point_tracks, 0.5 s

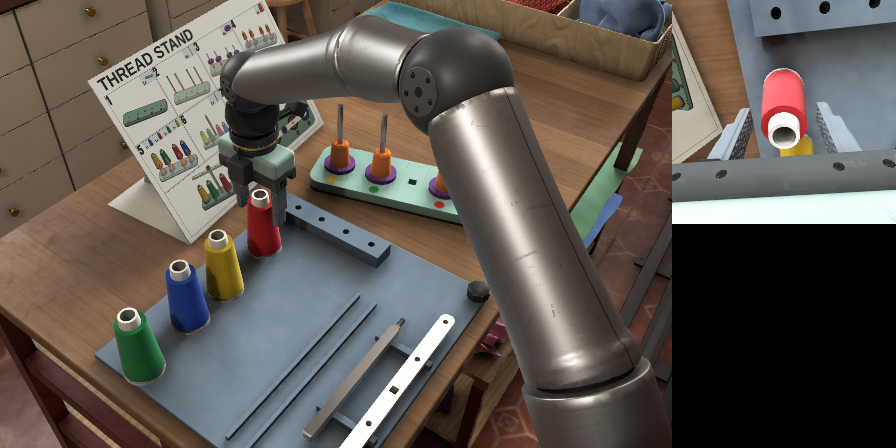R -117 -25 1000, -1 74 68, 80 41 -43, 64. Base. Camera 762, 1 -73 -68
0: (254.2, 143.7, 0.919)
1: (240.1, 196.2, 1.018)
2: (280.5, 217.5, 0.982)
base: (0.000, 0.000, 0.000)

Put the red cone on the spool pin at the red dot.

0: (254.3, 144.6, 0.920)
1: (253.3, 203.9, 1.007)
2: (266.8, 211.0, 0.995)
